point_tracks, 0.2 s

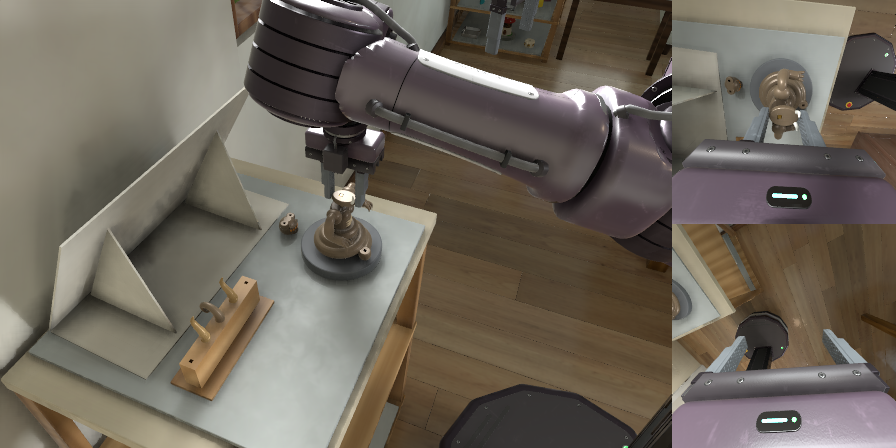R 308 -336 977, 1 72 70, 67 -52 53, 110. L 14 -48 890, 1 72 70, 92 27 -30, 43. Base. Camera 731, -1 -72 -70
0: (524.5, -37.5, 0.893)
1: (490.0, 46.3, 0.943)
2: (526.6, 21.2, 1.011)
10: (343.7, 131.0, 0.806)
11: (361.7, 198.0, 0.881)
12: (326.1, 188.1, 0.899)
base: (0.000, 0.000, 0.000)

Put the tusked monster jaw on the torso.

10: (343.3, 133.6, 0.810)
11: (359.6, 199.6, 0.885)
12: (327.5, 190.7, 0.902)
